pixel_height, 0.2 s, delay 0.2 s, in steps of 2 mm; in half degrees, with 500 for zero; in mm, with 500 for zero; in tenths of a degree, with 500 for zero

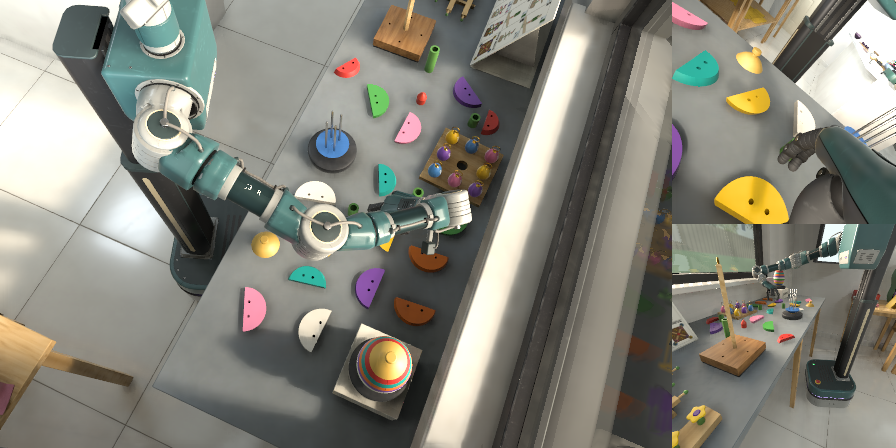R 177 1203 489, -8 100 4, -92 -9 37, 65, tips 15 7 125, 24 87 126, 7 87 125, -10 40 67, -21 39 60. Base. Camera 2061, 3 93 38, 100 -4 0

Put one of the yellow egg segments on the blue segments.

R387225426500500499500t500500500i500500500r500500500l500500500 B500500500
